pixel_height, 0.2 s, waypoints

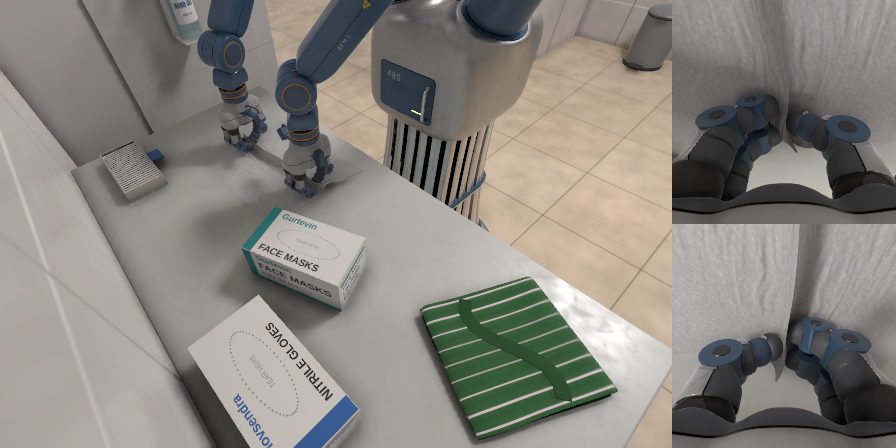R -256 521 741, 0 100 0, -72 0 -70, 0, tips 0 -12 110, 16 11 112, -15 11 112. L -91 520 573, -1 100 -1, 72 1 70, 2, tips 0 13 110, 15 -12 113, -15 -12 113. Camera 537, -6 75 66, 100 8 0

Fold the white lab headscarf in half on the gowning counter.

R248140016500500500499t500504497i500495498m500496498 L311182017500500500498t500494497i500505497m500504498
